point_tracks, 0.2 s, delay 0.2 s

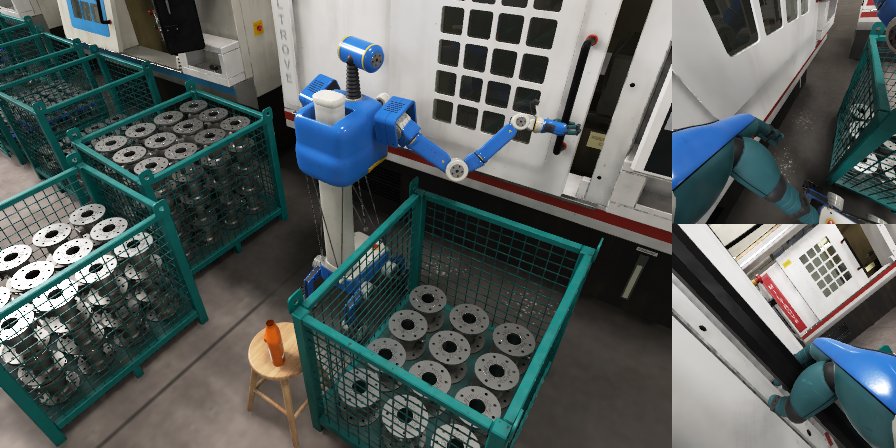R 989 -407 1928, 94 -14 31, 34 57 -75, 15, tips 15 30 123, 21 58 124, 4 62 124. L 318 -420 2403, -11 99 13, -97 -7 -25, 96, tips 15 12 123, 21 -106 124, 4 -106 125. Base. Camera 2148, -6 -77 -63
0: (551.4, 126.7, 1.890)
1: (571.4, 122.7, 1.941)
2: (577.5, 126.2, 1.915)
3: (0.015, 0.030, 0.123)
4: (0.021, 0.058, 0.124)
5: (0.004, 0.062, 0.124)
10: (399.6, 117.7, 2.387)
11: (386.1, 140.1, 2.389)
12: (407.1, 142.7, 2.417)
13: (0.015, 0.012, 0.123)
14: (0.021, -0.106, 0.124)
15: (0.004, -0.106, 0.125)
base: (0.000, 0.000, 0.000)

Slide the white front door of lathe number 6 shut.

0: (574.5, 132.7, 1.845)
1: (595.4, 129.3, 1.891)
2: (599.2, 131.4, 1.876)
3: (0.017, 0.039, 0.121)
4: (0.021, 0.055, 0.123)
5: (0.004, 0.061, 0.124)
10: (399.8, 117.8, 2.387)
11: (386.3, 140.2, 2.389)
12: (407.3, 142.8, 2.417)
base: (0.000, 0.001, 0.000)
